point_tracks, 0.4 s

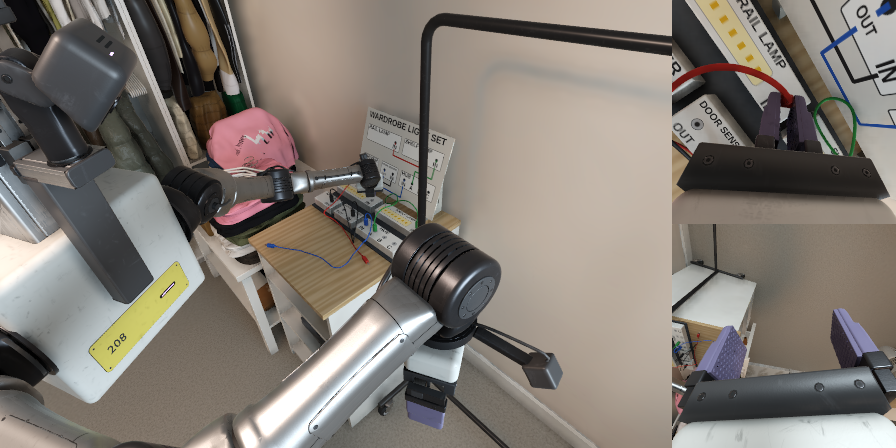R 120 179 461, 12 77 63, -40 62 -68, 94. L 133 -127 1467, 14 26 95, 99 -5 -13, 12. Base. Camera 937, -12 -77 -63
0: (440.2, 309.1, 0.386)
1: (444.5, 333.7, 0.500)
2: (423.5, 418.1, 0.422)
10: (367.9, 177.7, 1.352)
11: (374.0, 189.3, 1.465)
12: (365.7, 189.8, 1.469)
base: (0.000, 0.000, 0.000)

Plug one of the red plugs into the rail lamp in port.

10: (368.4, 182.1, 1.361)
11: (372.9, 193.4, 1.474)
12: (367.7, 193.7, 1.477)
